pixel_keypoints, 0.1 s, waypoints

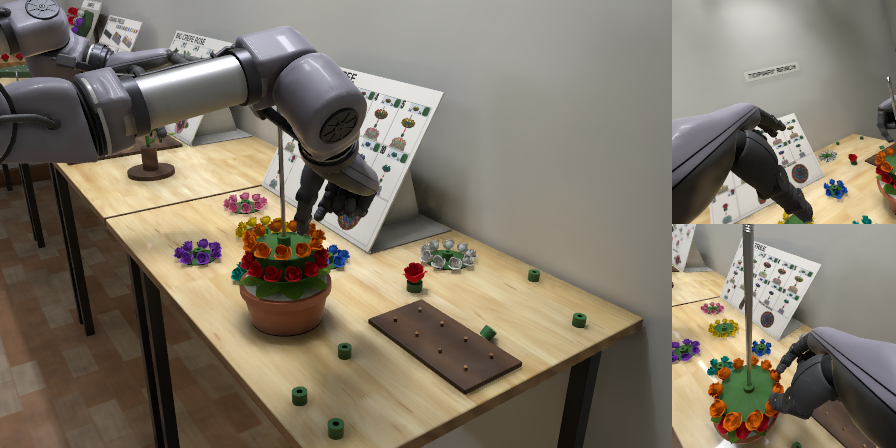R -27 -6 800, -32 78 54, 58 -29 76, 16, tips 15 25 124, 22 69 126, 5 43 74, -11 40 66, -27 38 59. L -232 -185 976, 65 75 15, -74 66 -12, 96, tips 15 12 123, 26 -105 124, 5 -106 125, -16 -106 122, -40 -102 103. Base. Camera 468, 0 -92 -39

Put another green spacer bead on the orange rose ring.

R526394462486518468506505471t500499500i500500500m500500500r500500500l500500500 L301235500324360500381290500t500500500i500500500m500500500 B500500500
